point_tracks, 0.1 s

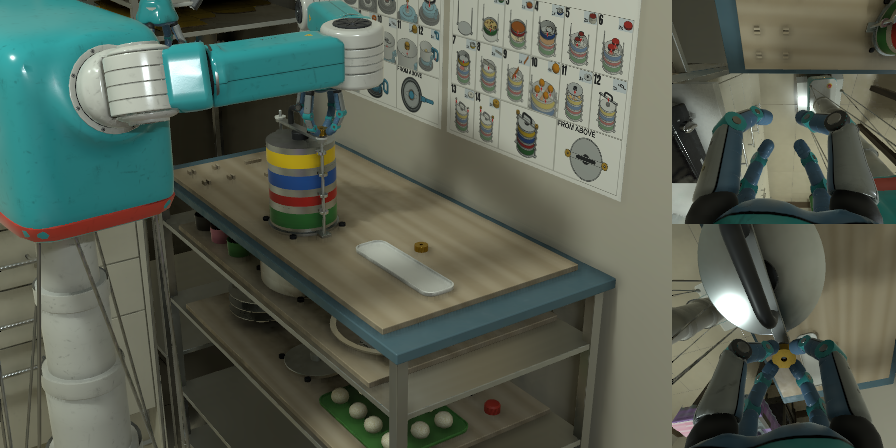R -27 -176 1747, 2 92 39, 87 18 -46, 20, tips 0 -16 122, 17 0 122, 0 17 122, -17 0 122. L -359 -337 1959, 2 92 40, 97 7 -22, 38, tips 0 26 123, 26 0 123, 0 -26 123, -25 0 123. Base. Camera 750, -2 -92 -39
0: (318.6, 62.1, 1.700)
1: (310.8, 125.3, 1.756)
2: (329.6, 128.2, 1.738)
3: (0.000, -0.016, 0.122)
4: (0.017, 0.000, 0.122)
5: (0.000, 0.017, 0.122)
6: (-0.017, 0.000, 0.122)
10: (154.4, -0.5, 1.912)
11: (173.3, 59.1, 1.953)
12: (146.9, 58.2, 1.966)
13: (0.000, 0.026, 0.123)
14: (0.026, 0.000, 0.123)
15: (0.000, -0.026, 0.123)
16: (-0.025, 0.000, 0.123)
base: (0.000, 0.000, 0.000)

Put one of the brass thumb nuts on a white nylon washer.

0: (317.4, 63.2, 1.700)
1: (315.7, 126.2, 1.757)
2: (322.5, 129.6, 1.737)
3: (0.000, -0.009, 0.119)
4: (0.006, -0.001, 0.118)
5: (0.000, 0.005, 0.117)
6: (-0.007, -0.001, 0.117)
10: (154.3, -0.5, 1.912)
11: (173.2, 59.1, 1.953)
12: (146.8, 58.2, 1.966)
13: (0.000, 0.025, 0.123)
14: (0.025, 0.000, 0.123)
